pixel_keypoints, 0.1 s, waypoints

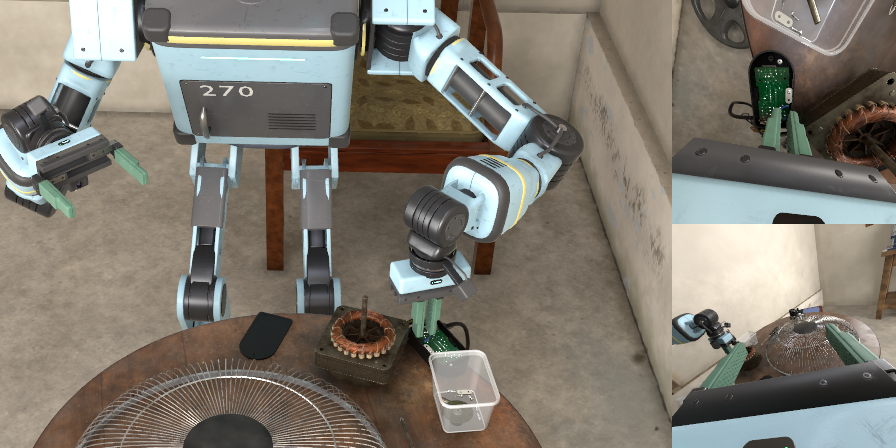R -329 -47 1521, 66 51 -55, -75 41 -52, 110. L 136 157 1635, -3 81 59, -95 15 -26, 10. Camera 1135, 3 -81 -59

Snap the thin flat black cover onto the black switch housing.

R227391500 L594561501577655500598649501
